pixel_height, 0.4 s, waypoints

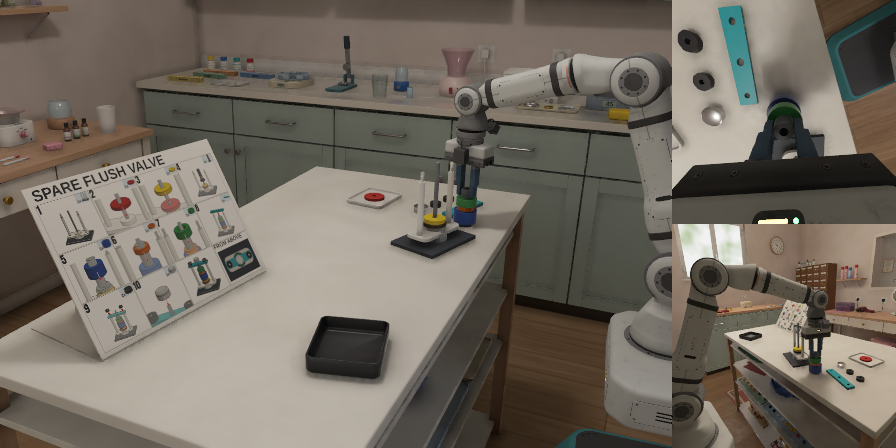R 320 509 1572, 0 100 0, 71 0 -70, 25. Base. Camera 597, 0 35 93, 100 0 0

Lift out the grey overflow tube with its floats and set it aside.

R466190088500500500517 B500500500
